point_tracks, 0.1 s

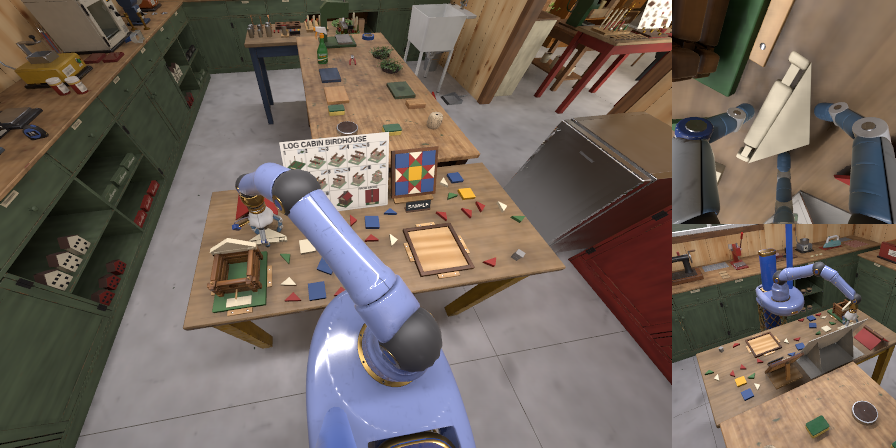R -270 43 888, 1 65 76, -15 -75 64, 77, tips 0 -46 146, 41 23 146, -40 23 146. Base. Head -8 55. Camera 770, 0 -57 -82
0: (258.8, 213.3, 0.797)
1: (266.5, 243.8, 0.857)
2: (267.6, 224.7, 0.920)
3: (0.000, -0.046, 0.146)
4: (0.041, 0.023, 0.146)
5: (-0.040, 0.023, 0.146)
base: (0.000, 0.000, 0.000)
head: (-0.140, 0.961)

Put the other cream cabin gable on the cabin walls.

0: (258.8, 213.3, 0.797)
1: (266.6, 240.8, 0.867)
2: (267.4, 227.4, 0.911)
3: (0.000, -0.032, 0.144)
4: (0.022, 0.013, 0.142)
5: (-0.022, 0.013, 0.142)
head: (-0.141, 0.960)
